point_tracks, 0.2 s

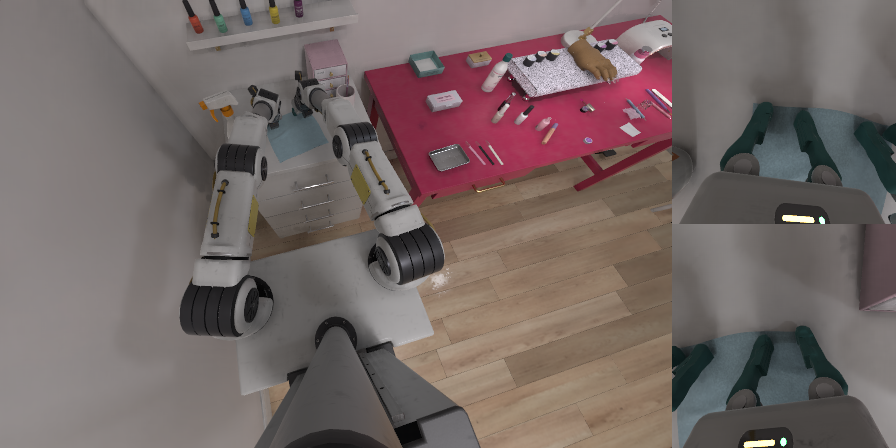R -143 -447 878, -32 -18 93, 85 -50 19, 26. L -249 -395 858, -23 -16 96, 91 -39 15, 24. Camera 675, 0 -36 -93
0: (304.2, 98.6, 0.766)
1: (293.4, 111.3, 0.874)
2: (303.6, 106.7, 0.882)
10: (268.3, 109.9, 0.743)
11: (275.6, 118.1, 0.861)
12: (264.5, 121.8, 0.855)

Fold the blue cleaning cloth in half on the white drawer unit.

0: (303.9, 99.5, 0.768)
1: (294.2, 111.9, 0.877)
2: (302.2, 108.3, 0.884)
10: (269.2, 110.5, 0.746)
11: (275.4, 119.0, 0.864)
12: (266.2, 122.0, 0.858)
